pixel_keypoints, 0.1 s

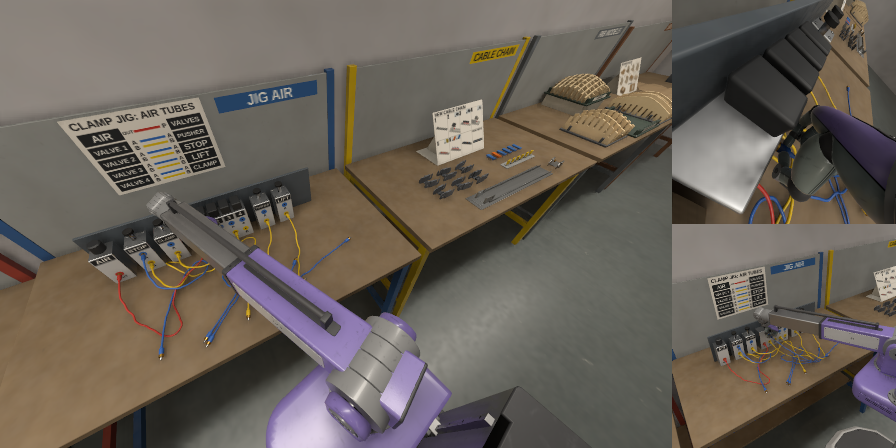R -503 55 968, -18 74 65, 86 -20 47, 0, tips 17 38 104, 19 59 103, 7 32 70, -8 28 64, -17 31 57. Base. Camera 838, 0 -68 -73

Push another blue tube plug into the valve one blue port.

R369484502371519501377517501t503514489i502488493m500500500r500500498l501500501 B500500500
